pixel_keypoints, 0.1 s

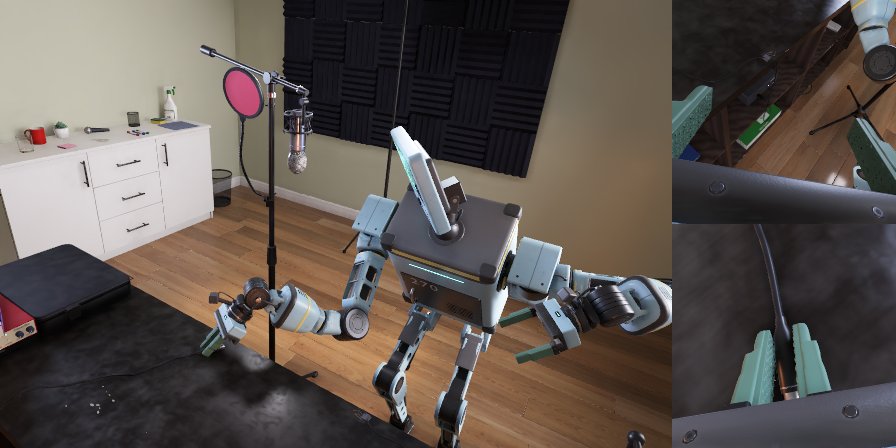R -356 343 1220, -67 74 5, -44 -45 78, 16. L 392 255 983, -89 39 23, 5 -42 91, 110. Camera 855, 6 -91 -41

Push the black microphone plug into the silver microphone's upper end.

R399637501371688507370681496 L728642500
